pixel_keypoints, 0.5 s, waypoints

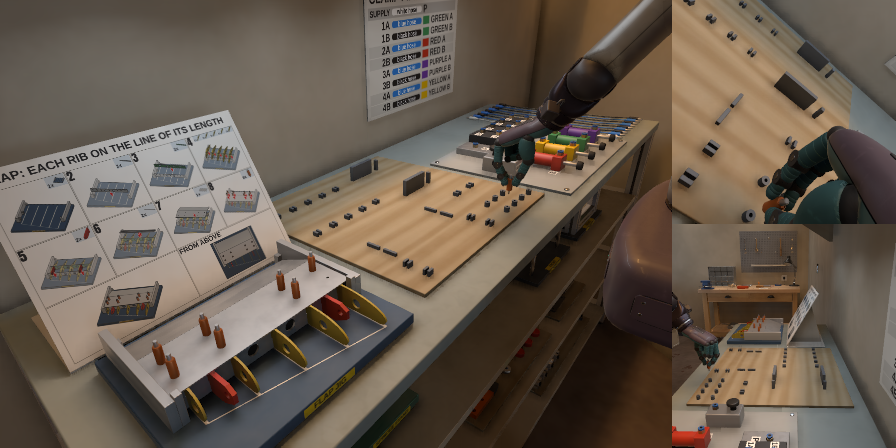R 364 -94 918, 7 89 45, -73 -26 63, 4, tips 15 36 124, 23 55 125, 6 54 125, -10 42 59, -22 41 54. Base. Camera 444, -7 -89 -46

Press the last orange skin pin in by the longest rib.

R662326437661417444652416439t500506498i499497499m500497499r500500502l500500501 B500500500
